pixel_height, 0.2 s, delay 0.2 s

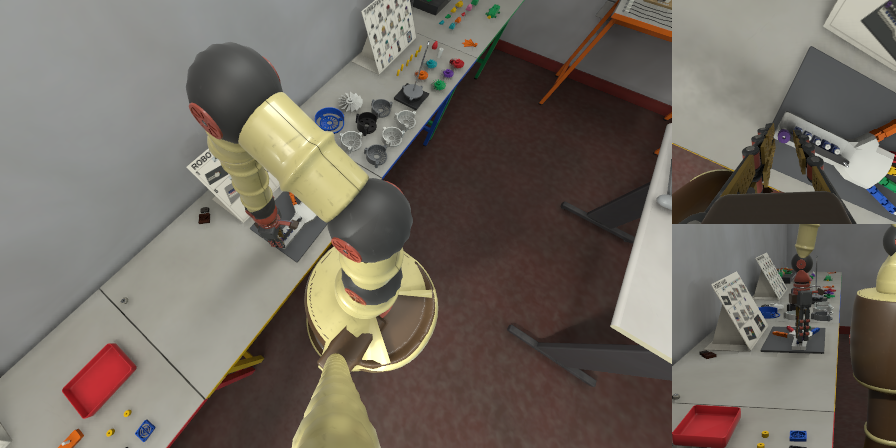R -210 900 338, -1 100 1, 11 -1 99, 29. Camera 971, 0 91 41, 100 0 0

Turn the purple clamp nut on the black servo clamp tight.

R278238072500500500472
